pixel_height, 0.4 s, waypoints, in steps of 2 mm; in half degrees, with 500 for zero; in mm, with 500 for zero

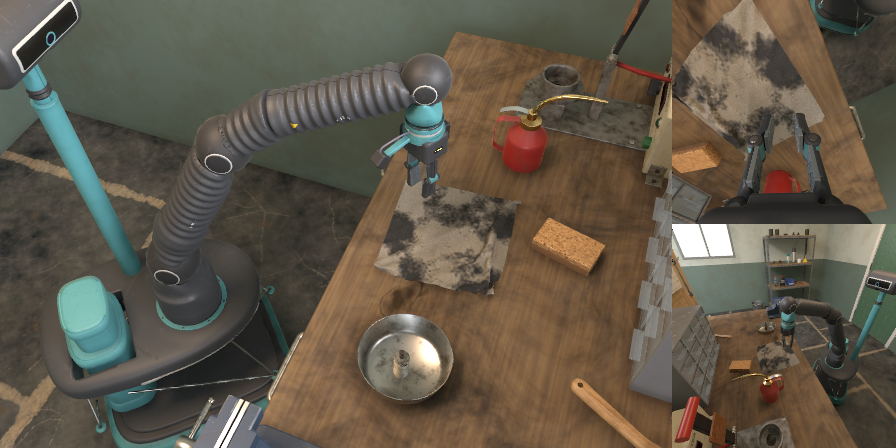R 108 892 793, 2 100 -1, -61 2 79, 26. Camera 1804, -4 78 62, 100 5 0

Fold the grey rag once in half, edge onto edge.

R411156443501525502500
